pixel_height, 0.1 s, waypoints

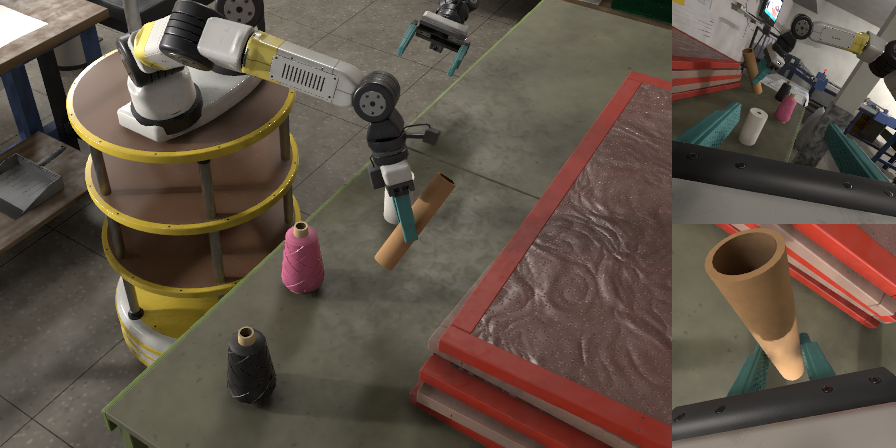R 130 1001 1106, 24 93 -27, 11 -30 -95, 40. L 200 922 1585, -38 7 -92, -91 -23 35, 110. Camera 1158, 0 67 75, 100 0 0

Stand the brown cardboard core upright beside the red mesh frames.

R414225156504509486497 L426058235500500500500
